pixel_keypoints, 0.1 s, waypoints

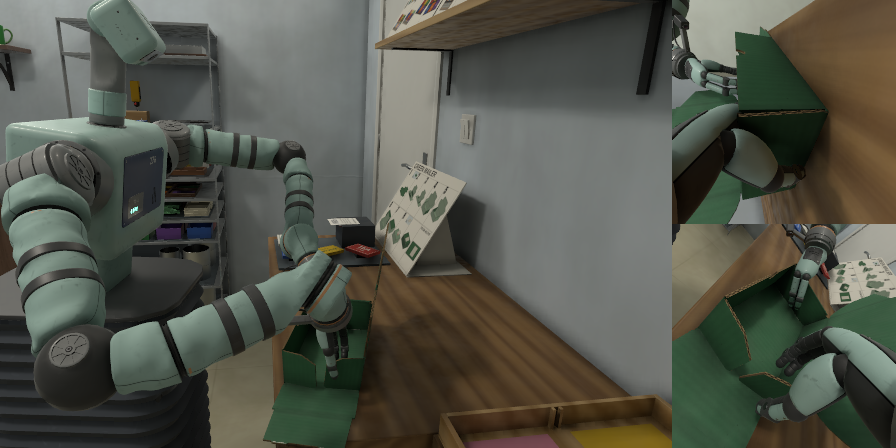R 1 225 745, 12 96 25, 15 -26 95, 39, tips 13 13 105, 18 65 105, 3 65 105. L 7 205 976, 60 79 13, 4 -19 98, 17, tips 12 -25 104, 18 -54 105, 3 -55 106. Camera 1276, 2 -96 -27

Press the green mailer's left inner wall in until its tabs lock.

R490620509496737506502704511t500500500i500500500m500500500 L468579502502638505502649498t500500500i500500500m500500500
